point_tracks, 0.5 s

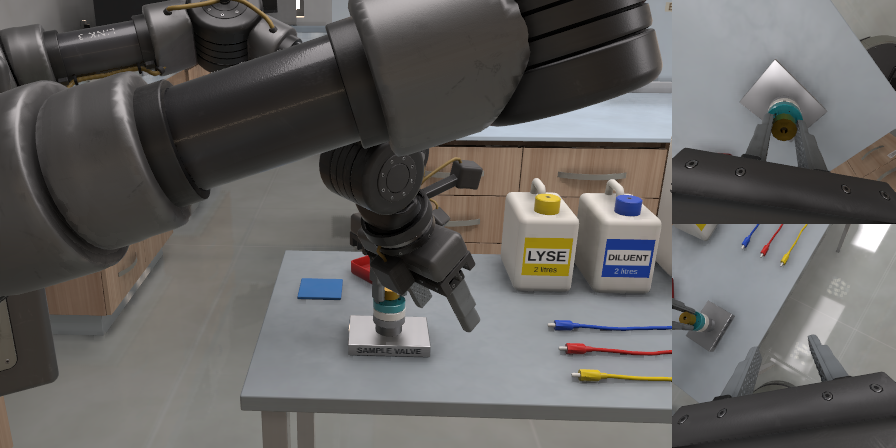R 118 90 756, 41 68 61, 62 28 -73, 60. L 79 96 1017, 0 93 36, -89 16 -43, 28. Camera 537, 0 -94 -35
0: (404.2, 231.4, 0.683)
1: (417.1, 292.3, 0.785)
2: (471.2, 319.1, 0.726)
10: (391.1, 211.4, 0.975)
11: (374.6, 291.6, 1.007)
12: (402.7, 284.9, 1.028)

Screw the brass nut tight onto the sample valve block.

10: (391.1, 211.2, 0.976)
11: (382.6, 286.8, 1.022)
12: (395.2, 289.6, 1.013)
